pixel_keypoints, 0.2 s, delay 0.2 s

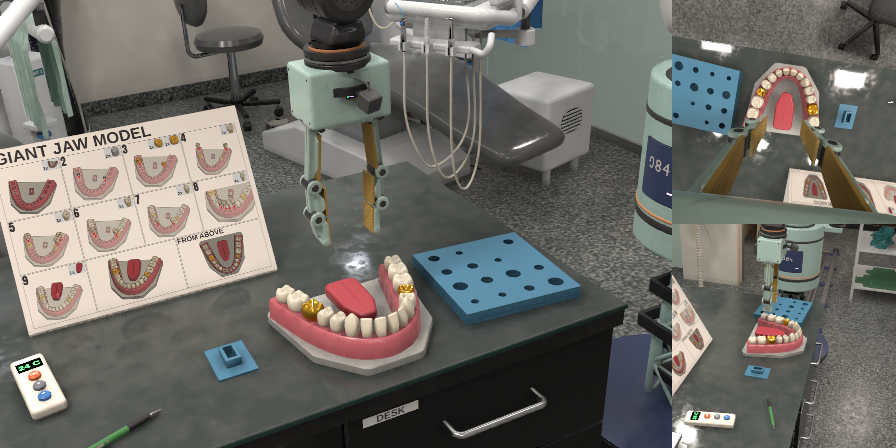R 16 -5 1162, 6 89 45, -91 24 -35, 67. Base. Camera 689, -6 -89 -45

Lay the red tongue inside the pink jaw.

done
